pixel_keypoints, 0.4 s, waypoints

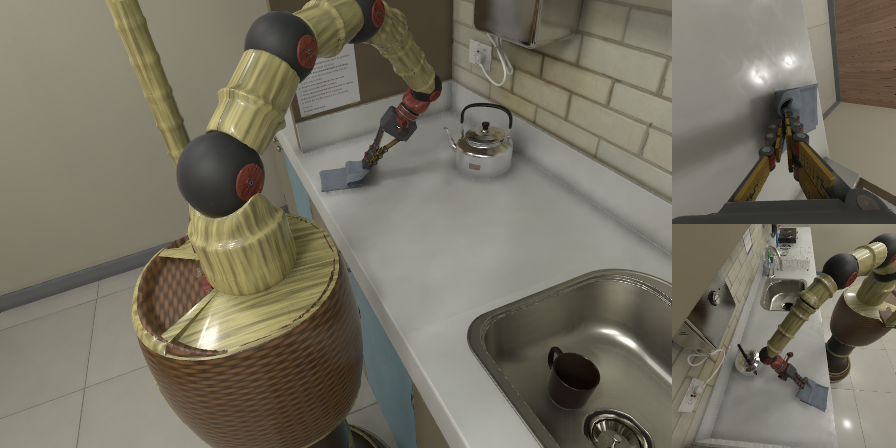R 100 -188 1360, -53 66 54, -85 -42 -31, 4. Camera 1654, -15 -78 -61

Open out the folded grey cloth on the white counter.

R582359488576413493570413498
